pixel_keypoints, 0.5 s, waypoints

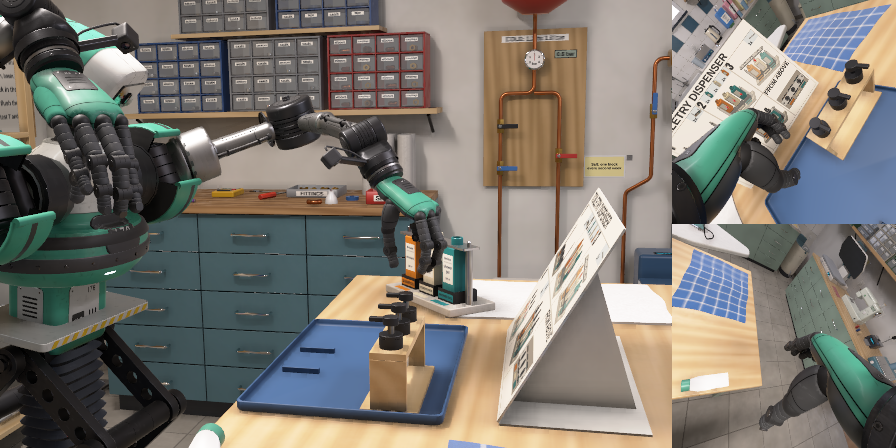R -243 -28 829, 3 99 16, 68 10 -73, 96, tips 15 -12 123, 21 106 124, 4 106 125, -13 107 122, -28 104 102. L 117 60 1272, 2 99 17, -75 -10 66, 46, tips 15 -17 125, 24 -78 125, 6 -78 125, -10 -40 66, -22 -40 59. Camera 435, -2 -99 -16

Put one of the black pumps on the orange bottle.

R259283500243452500294464500 L566465450554576454581586448t500501500i500500500m500500500r500500500l500500500
